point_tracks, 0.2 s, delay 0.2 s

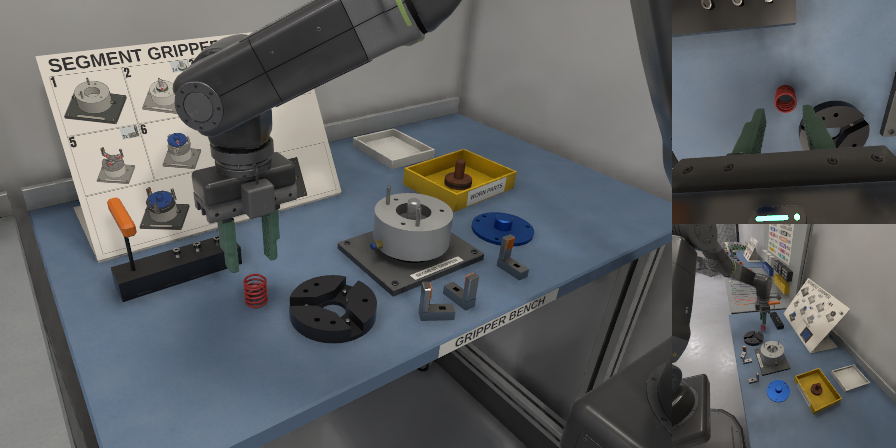R -106 38 684, -1 86 51, 84 -27 46, 41. Base. Camera 459, 1 -86 -51
0: (243.0, 166.3, 0.623)
1: (227.5, 261.1, 0.670)
2: (272.5, 246.7, 0.698)
base: (0.000, 0.000, 0.000)

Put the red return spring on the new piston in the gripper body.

0: (246.0, 189.1, 0.640)
1: (230.4, 280.0, 0.687)
2: (274.3, 265.2, 0.715)
